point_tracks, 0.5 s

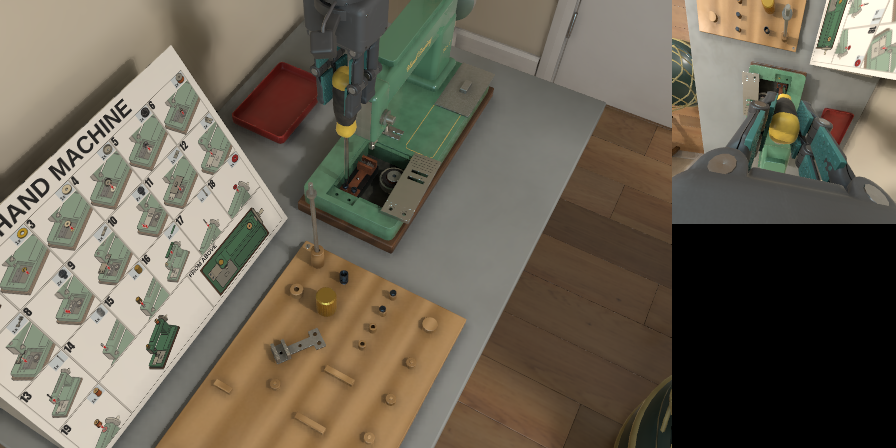R 12 -166 851, 1 58 82, -81 -48 35, 28. Base. Camera 840, -1 -57 -82
0: (344.8, 5.4, 0.753)
1: (361.1, 95.2, 0.843)
2: (329.5, 79.3, 0.859)
base: (0.000, 0.000, 0.000)

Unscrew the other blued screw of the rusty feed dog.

0: (346.2, 8.4, 0.756)
1: (353.3, 91.8, 0.852)
2: (338.1, 87.4, 0.856)
